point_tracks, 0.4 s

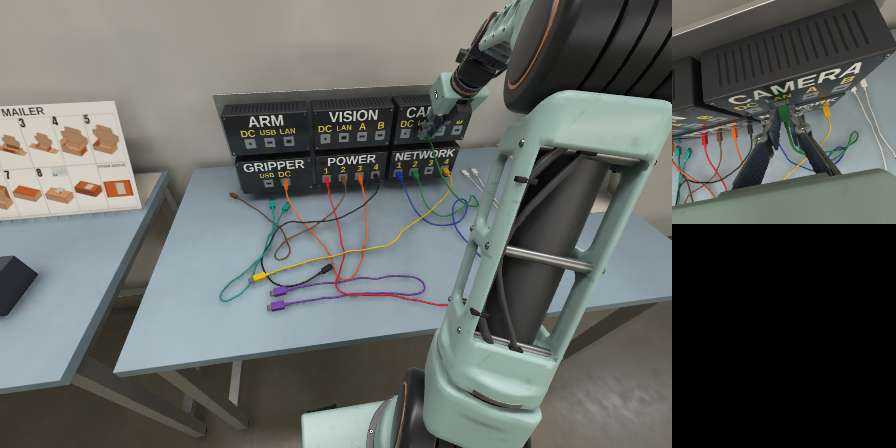R 245 -246 731, -8 20 98, 99 -10 10, 15. Base. Head -8 45. Camera 558, 0 -71 -71
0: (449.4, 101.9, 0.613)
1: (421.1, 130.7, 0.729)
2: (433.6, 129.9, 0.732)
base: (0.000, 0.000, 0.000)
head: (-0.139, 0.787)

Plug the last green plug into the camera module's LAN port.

0: (446.1, 99.6, 0.625)
1: (421.5, 127.6, 0.741)
2: (428.6, 127.1, 0.743)
head: (-0.140, 0.789)
